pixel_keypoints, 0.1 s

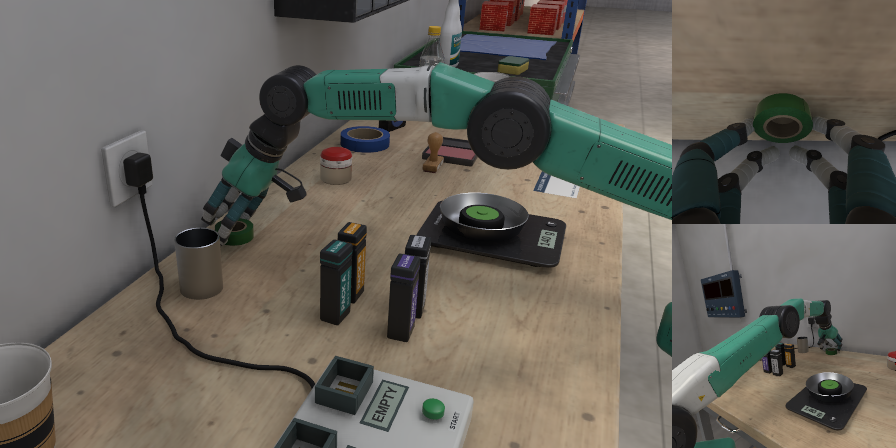R -180 -4 1032, -47 71 53, -33 42 -85, 56, tips 18 -36 146, 18 36 146, -18 14 144, -18 -14 143. Camera 484, 1 -90 -44

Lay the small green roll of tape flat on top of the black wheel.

R427392486405467481388490493t500506499i500492499m500497500r500503500
